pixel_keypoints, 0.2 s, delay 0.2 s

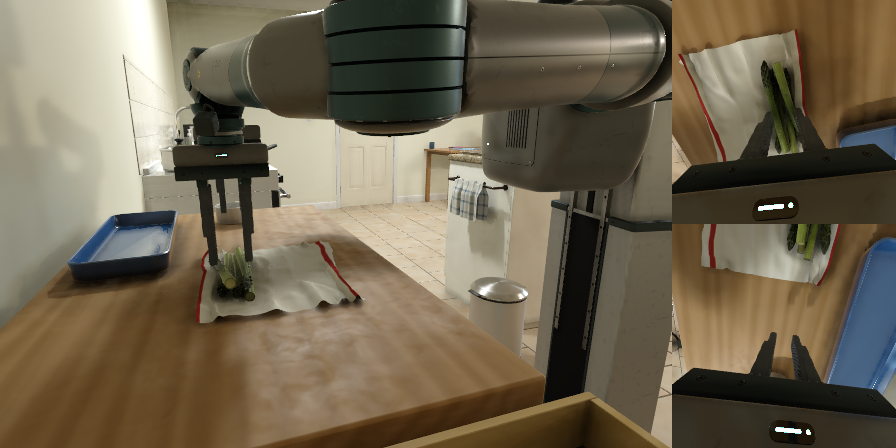R -218 -38 844, 2 97 25, -95 9 -28, 28. L -162 46 613, 2 97 24, -97 8 -22, 40. Base. Camera 235, -2 -97 -24

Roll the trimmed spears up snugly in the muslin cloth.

R392386500 L389418497377537498414532497
